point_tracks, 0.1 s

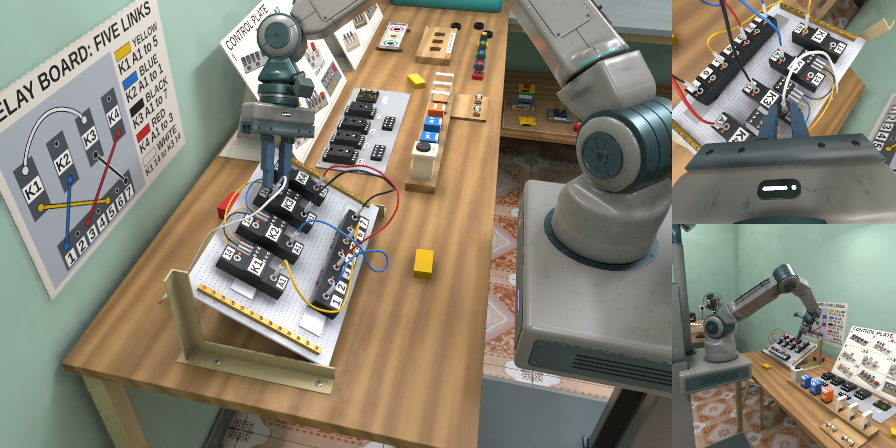R -98 -69 948, -6 99 12, -82 1 -57, 17. Base. Camera 708, -1 -77 -64
0: (278.2, 105.2, 0.934)
1: (284.2, 180.6, 0.958)
2: (264.3, 180.0, 0.937)
base: (0.000, 0.000, 0.000)

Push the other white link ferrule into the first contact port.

0: (278.6, 102.7, 0.932)
1: (284.6, 178.3, 0.956)
2: (264.7, 177.6, 0.935)
